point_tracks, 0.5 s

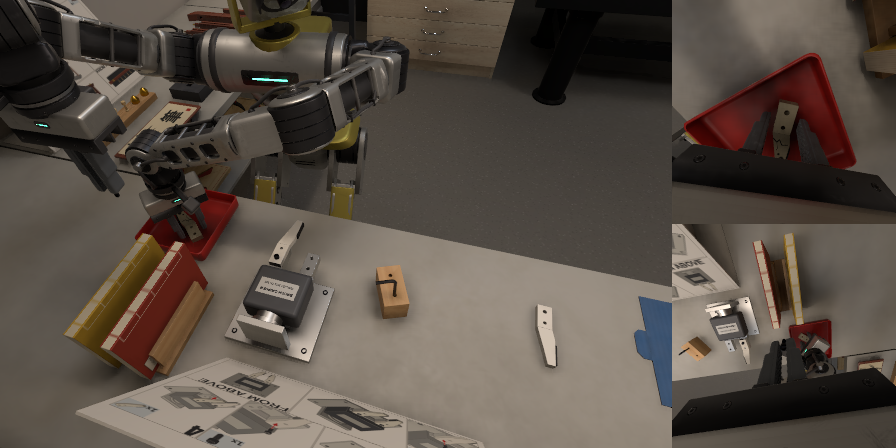R -302 -56 495, 4 63 78, -97 -17 19, 9. L -313 7 810, 4 63 77, -84 44 -31, 38. Base. Camera 638, -4 -63 -77
0: (49.0, 100.0, 0.402)
1: (115.9, 181.9, 0.493)
2: (97.3, 178.7, 0.498)
10: (169.0, 187.1, 0.717)
11: (177.3, 232.3, 0.801)
12: (203.1, 220.6, 0.819)
base: (0.000, 0.000, 0.000)

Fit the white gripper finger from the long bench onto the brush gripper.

0: (49.2, 99.7, 0.402)
1: (113.2, 181.2, 0.494)
2: (100.3, 179.0, 0.497)
10: (179.3, 168.5, 0.662)
11: (188.0, 220.6, 0.743)
12: (213.6, 205.6, 0.766)
